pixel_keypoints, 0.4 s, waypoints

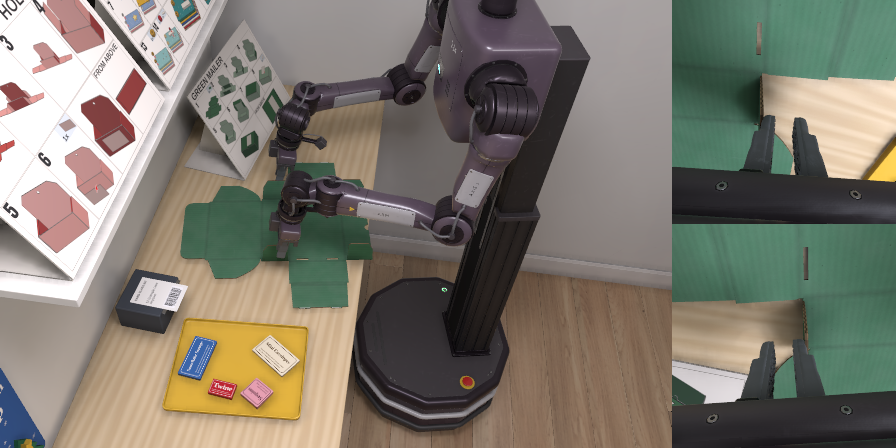R -157 -137 1858, -24 65 72, 7 76 -65, 15. L -137 64 1669, -24 70 68, 9 71 -70, 16. Base. Camera 1349, 5 -68 -73

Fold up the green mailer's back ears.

R451387493443426494443442491 L454478510445537507444519511
